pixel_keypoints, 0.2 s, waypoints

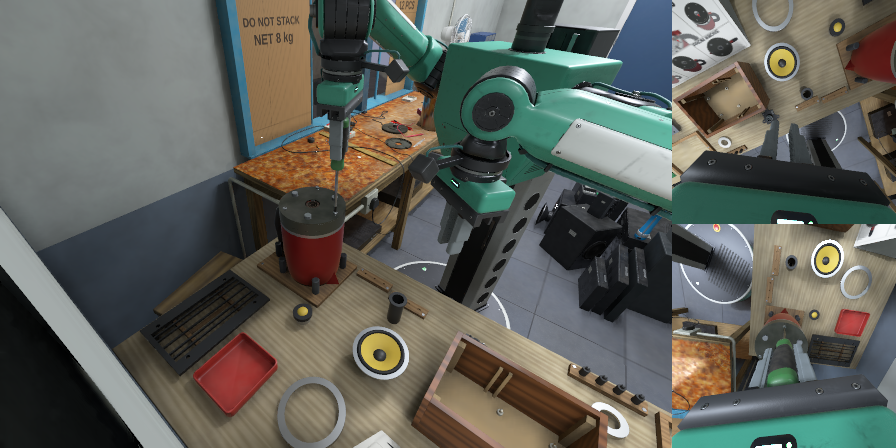R 6 -139 563, -3 79 61, -32 57 -76, 29. L 179 27 476, -4 79 61, -26 -60 76, 15. Base. Camera 602, 4 -79 -61

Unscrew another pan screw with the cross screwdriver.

R505283498505386477499390520 L636422501606514500618535500 B500500499
